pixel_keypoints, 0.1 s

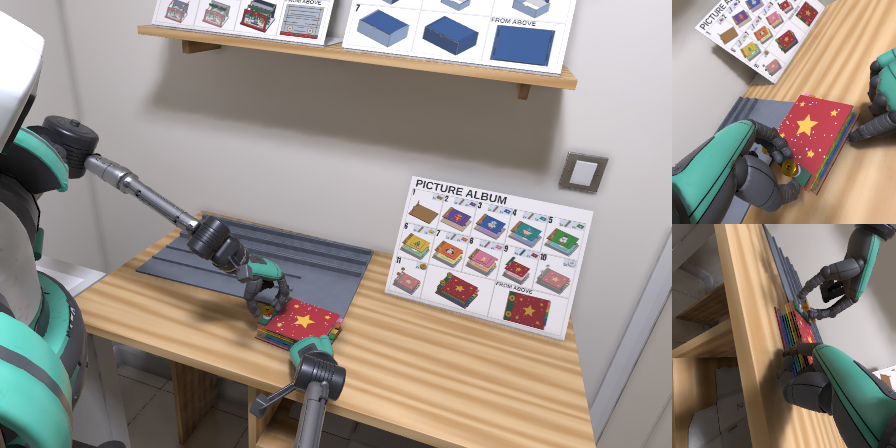R -42 297 907, 20 65 73, -42 -62 67, 0, tips 33 78 94, 29 110 121, 6 40 64, -10 37 59, -22 37 54. L -146 175 981, -5 87 48, -80 25 -54, 31, tips 15 -24 124, 24 -70 125, 6 -70 125, -9 -40 66, -21 -39 60. Base. Camera 679, 8 -89 -45

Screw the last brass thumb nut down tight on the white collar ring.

R462685500480734500476721500t500500500i500499501m500500500r500500500l500500500 L431553497425632495437614503t500499500i500499500m500500500r500500500l500500500 B500500500
